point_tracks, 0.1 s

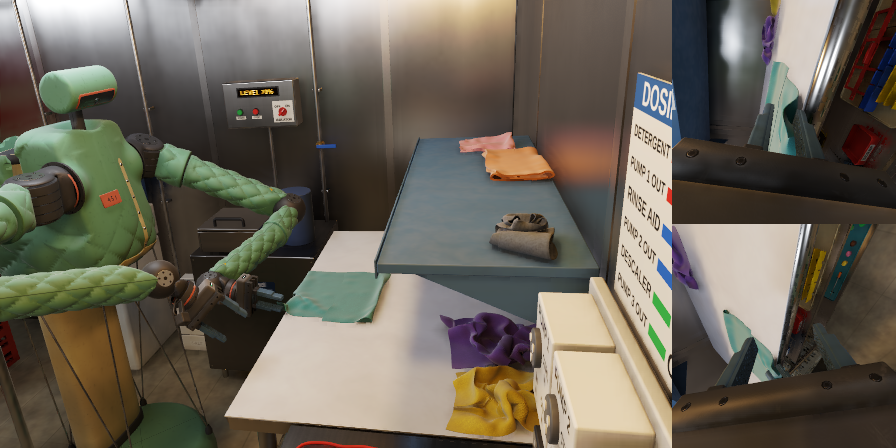R -253 245 1330, 71 57 41, -65 76 7, 70. L -161 220 1531, 95 19 -23, -9 92 39, 26. Base. Camera 1646, -8 -94 -34
0: (190.3, 298.4, 1.281)
1: (242.6, 310.0, 1.327)
2: (219.1, 337.7, 1.333)
10: (238.2, 292.3, 1.559)
11: (277.0, 308.8, 1.540)
12: (277.8, 294.7, 1.523)
base: (0.000, 0.000, 0.000)

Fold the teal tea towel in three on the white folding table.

0: (193.2, 299.3, 1.290)
1: (244.5, 306.6, 1.348)
2: (222.7, 336.2, 1.348)
10: (238.2, 292.4, 1.559)
11: (277.0, 308.8, 1.540)
12: (277.9, 294.7, 1.523)
